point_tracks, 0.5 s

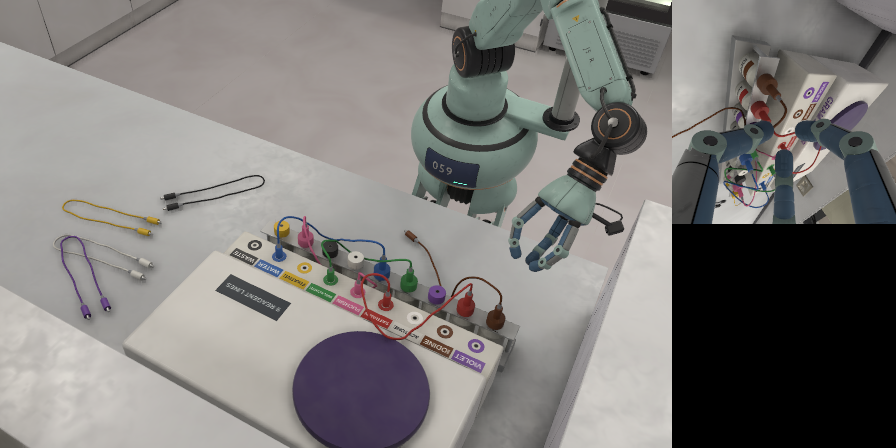R 328 56 1102, -50 83 25, -53 -7 -85, 24, tips 0 -20 147, 17 11 147, -18 11 147. Base. Camera 1027, 1 -71 -70
0: (570.0, 196.9, 1.072)
1: (531.9, 256.6, 1.121)
2: (524.6, 256.0, 1.083)
3: (0.000, -0.020, 0.147)
4: (0.017, 0.011, 0.147)
5: (-0.018, 0.011, 0.147)
base: (0.000, 0.000, 0.000)

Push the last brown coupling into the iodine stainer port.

0: (569.4, 183.0, 1.073)
1: (525.9, 238.7, 1.129)
2: (525.2, 243.2, 1.087)
4: (0.017, 0.010, 0.147)
5: (-0.018, 0.010, 0.147)
